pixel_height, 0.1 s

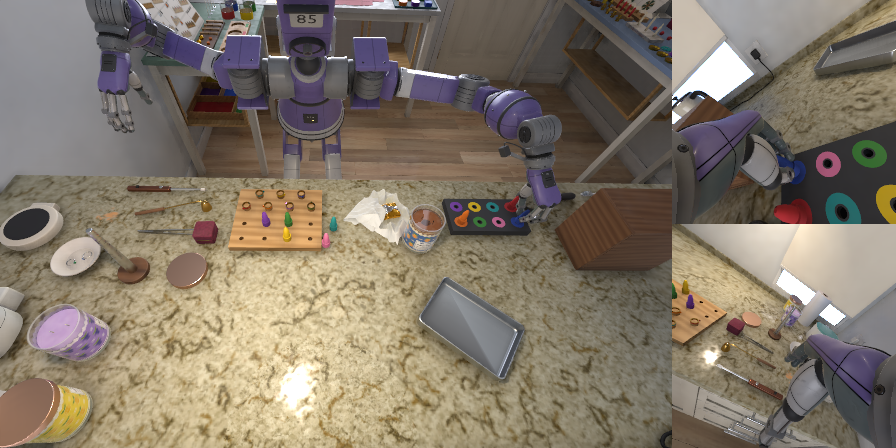R -491 487 680, 0 100 0, -7 0 -100, 96, tips 15 -12 123, 21 106 124, 4 106 125, -13 107 122. L 536 636 492, 5 100 -4, -31 5 95, 7, tips 14 -33 124, 24 -54 125, 6 -57 125, -10 -42 56. Base. Camera 694, 3 82 58, 100 -4 0

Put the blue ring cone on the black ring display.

R138113207t500500500 L522216052500500500499t500501500r500500500 B500500500
